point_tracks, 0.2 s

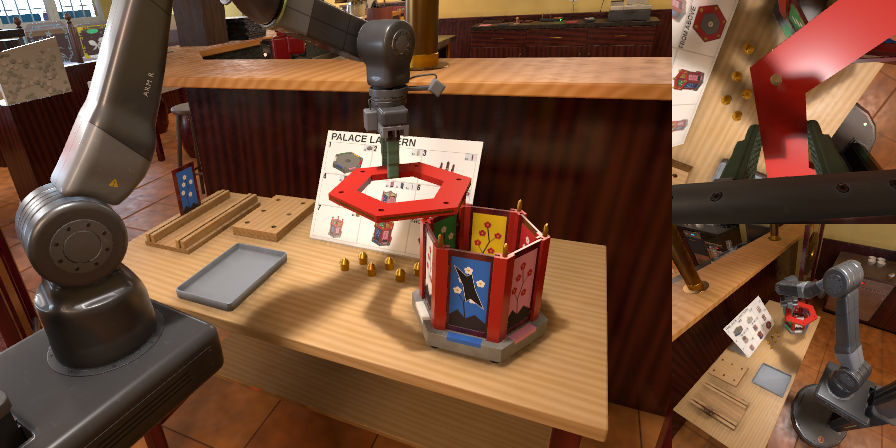R 104 -109 915, 7 90 44, 11 43 -90, 43. Base. Camera 610, -7 -90 -44
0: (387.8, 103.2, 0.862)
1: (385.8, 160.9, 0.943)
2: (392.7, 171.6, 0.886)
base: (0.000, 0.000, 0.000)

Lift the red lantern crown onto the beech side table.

0: (374.1, 110.6, 0.876)
1: (376.1, 167.9, 0.951)
2: (376.9, 177.1, 0.903)
